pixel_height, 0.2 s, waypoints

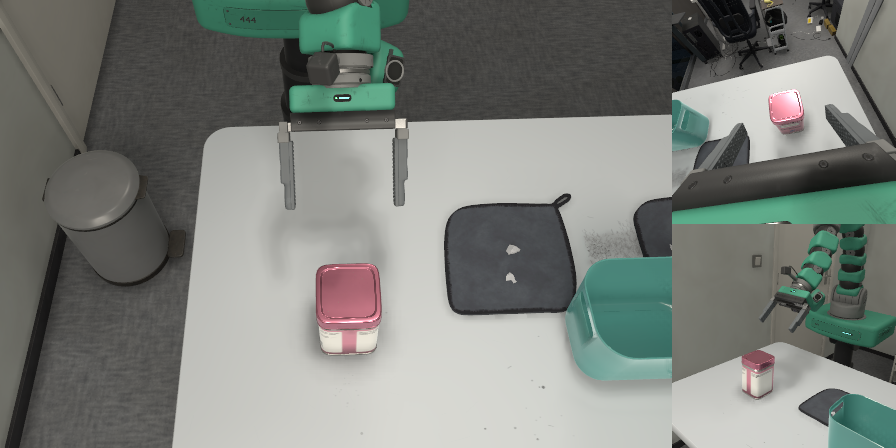R 2 574 373, 2 64 -77, -100 -1 -3, 110. Camera 777, -1 86 51, 100 1 0

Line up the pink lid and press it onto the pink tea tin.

R344195201501500500501
